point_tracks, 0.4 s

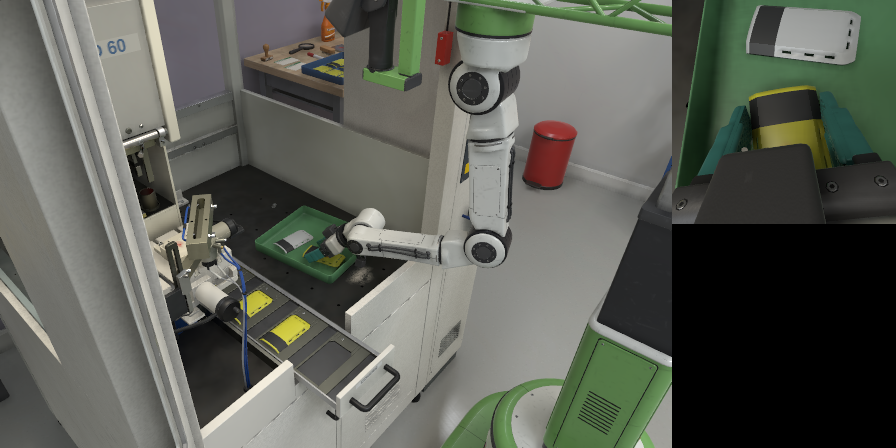R -60 81 1523, -67 35 66, 45 -51 73, 65. Camera 962, 0 -82 -57
0: (342.0, 236.7, 1.444)
1: (308.2, 257.6, 1.493)
2: (321.8, 242.1, 1.554)

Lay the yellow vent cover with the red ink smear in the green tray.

0: (342.0, 236.7, 1.445)
1: (306.9, 259.1, 1.487)
2: (322.9, 240.9, 1.560)
